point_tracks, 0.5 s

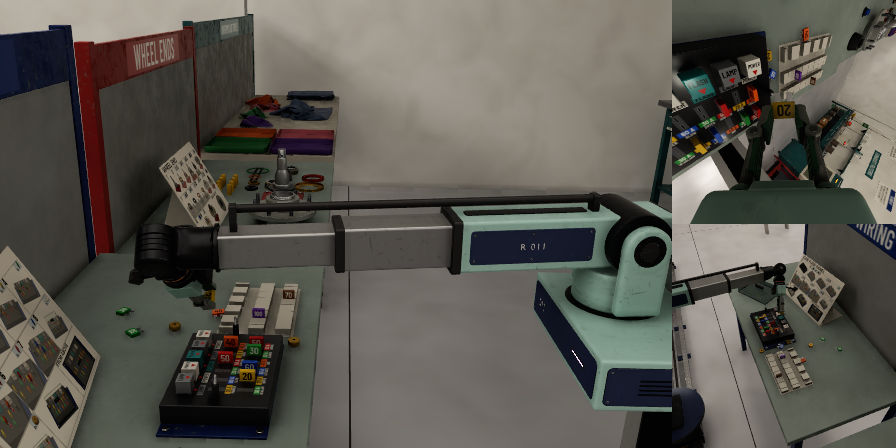R -255 141 1287, 20 43 88, -4 -89 44, 28. Base. Camera 1578, 2 -95 -32
0: (181.8, 272.0, 1.181)
1: (206.0, 305.4, 1.276)
2: (207.2, 282.7, 1.297)
base: (0.000, 0.000, 0.000)

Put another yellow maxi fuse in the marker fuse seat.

0: (193.7, 333.4, 1.072)
1: (219.2, 336.2, 1.189)
2: (200.8, 330.7, 1.192)
